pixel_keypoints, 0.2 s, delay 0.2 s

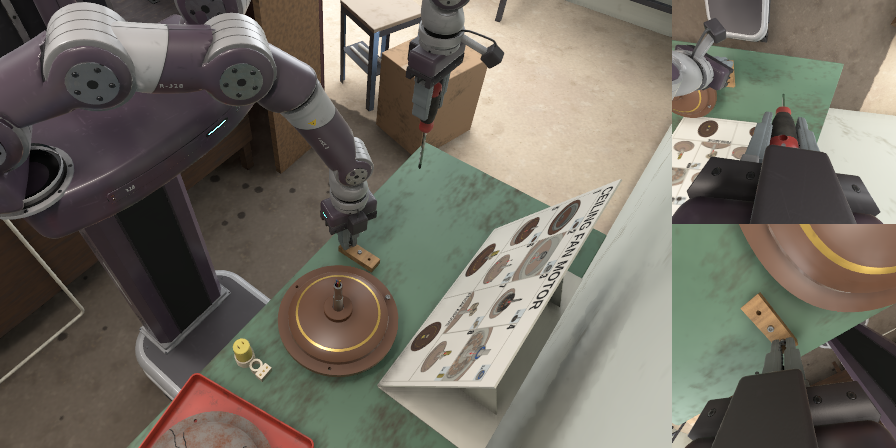R 23 31 1021, 0 60 80, -90 35 -27, 7. L 162 -209 900, 0 60 80, 67 -59 45, 33. Base. Camera 865, 0 -60 -80

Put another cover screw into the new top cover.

R512463496515517495506523497 L601232500597313497583331502 B500500500
